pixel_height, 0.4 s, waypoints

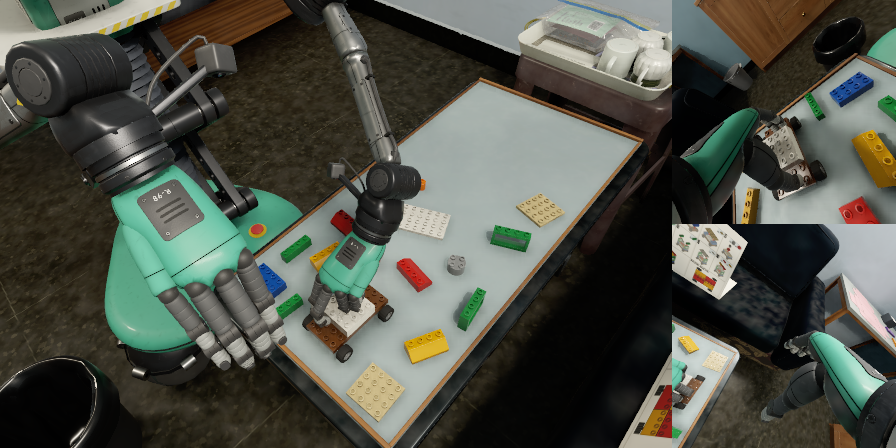R -123 356 226, 0 100 0, 65 0 -76, 96, tips 15 -12 123, 21 106 124, 4 106 125, -13 107 122, -28 104 102. L -41 640 394, 0 100 0, 72 0 70, 79, tips 15 0 124, 24 -94 125, 6 -94 125, -10 -40 65, -21 -39 59. Camera 699, -6 76 65, 100 8 0

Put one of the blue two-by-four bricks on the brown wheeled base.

R235295343 L342289078500498500500t500500500i500500500m500499500r500500502l500500500
